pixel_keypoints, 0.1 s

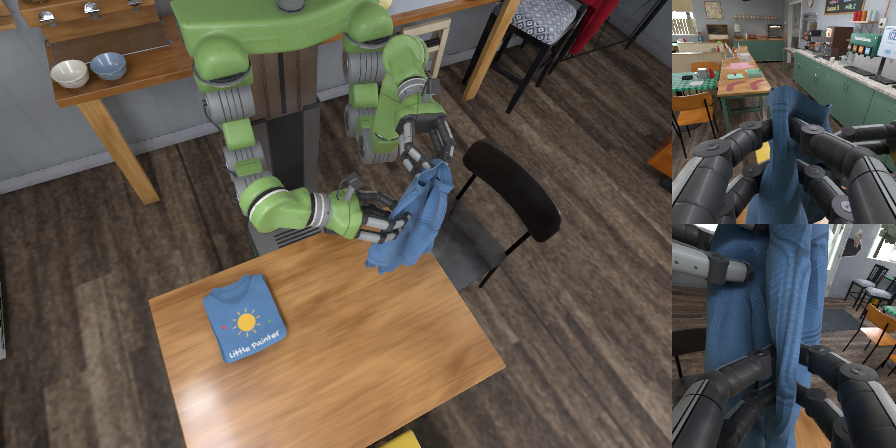R 119 -10 736, 92 9 37, 19 74 -65, 0, tips 18 -6 148, 18 9 148, -18 8 148, -18 -8 148. L 174 -98 699, 13 95 -29, -99 10 -13, 0, tips 19 8 148, 18 -8 148, -18 -8 148, -18 8 148. Base. Camera 1205, 6 -50 -86

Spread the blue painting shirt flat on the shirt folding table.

R499473479555487487557497485t500530480i500457470m500458470r500541471 L581334500t500470481i500541471m500540471r500458470 B500500500
